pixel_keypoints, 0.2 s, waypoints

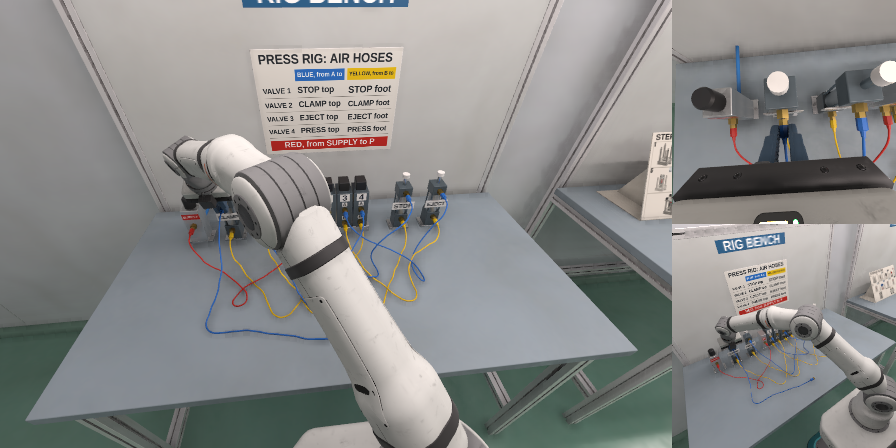R -326 -45 791, -4 43 90, 99 -7 8, 13. Base. Head -6 40. Camera 1431, 0 -77 -64

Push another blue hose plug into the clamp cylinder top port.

R370438508382472508389472507 B500500500 E500500
